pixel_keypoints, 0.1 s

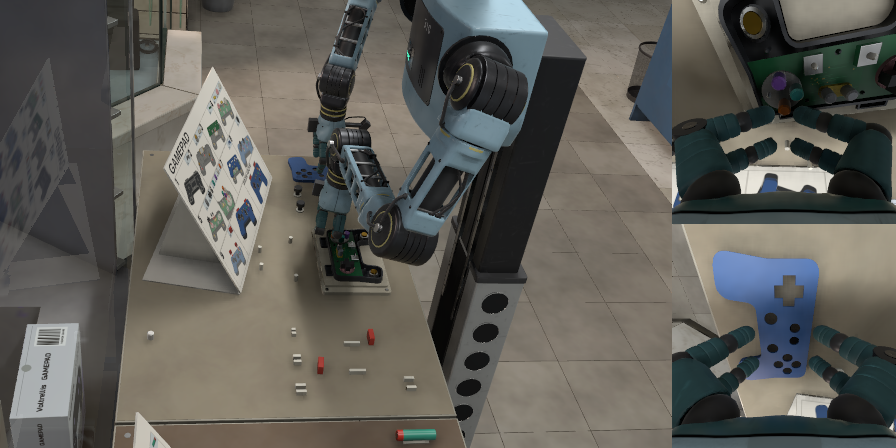R -25 -139 1973, -13 81 58, 14 59 -79, 54, tips 19 -35 118, 19 35 118, -19 35 118, -19 -35 118. L -22 20 1749, -23 78 58, -5 58 -81, 15, tips 19 16 108, 19 -16 108, -19 -15 108, -19 14 107. Base. Camera 1069, 12 -80 -58

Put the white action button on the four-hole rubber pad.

R495345500486398501491425499t500500500i500500500m500501500r500500500 L502438496488514498489501495t500501500i500500500m500499501r500501501
